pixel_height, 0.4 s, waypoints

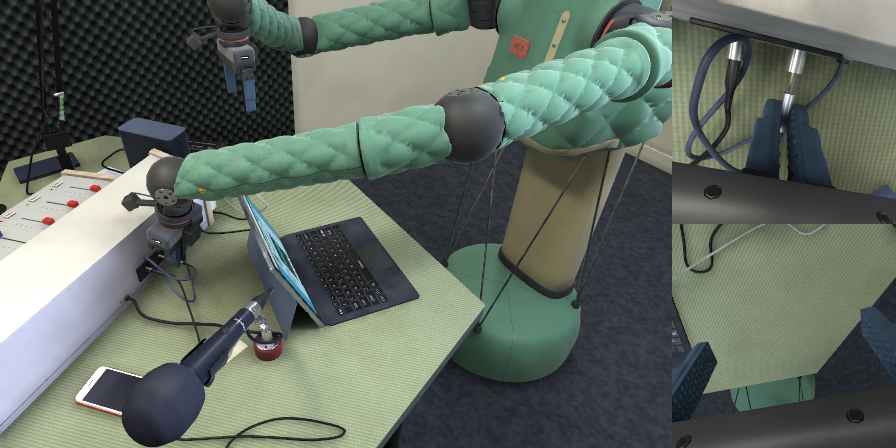R -219 463 1084, 0 100 0, -50 0 87, 110. L -320 670 752, -18 97 13, 38 -6 92, 7. Camera 725, 0 61 79, 100 0 0

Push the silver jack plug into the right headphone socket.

R240095261500500500500 L176258053501500500493
